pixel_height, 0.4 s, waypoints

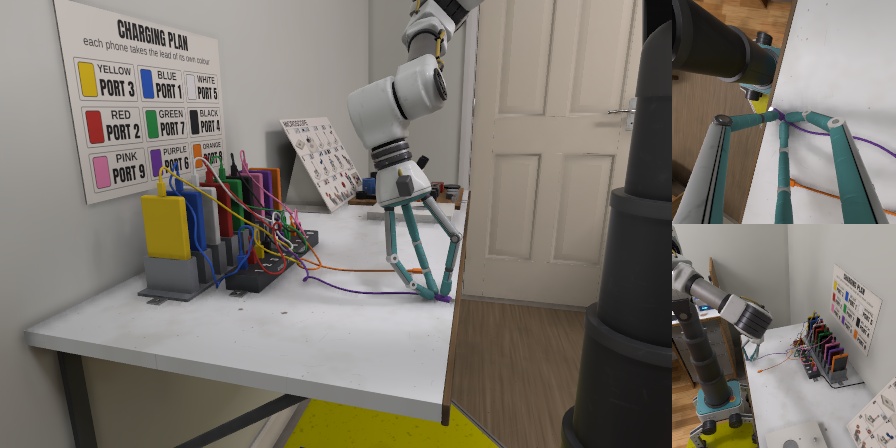R 147 272 634, 29 94 -18, -79 34 51, 10, tips 0 -16 200, 8 4 199, -8 4 199. Base. Camera 286, 0 25 97, 100 2 0

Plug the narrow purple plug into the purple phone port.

R437288014500496500500t500500500i500500500m500500500 B500500500
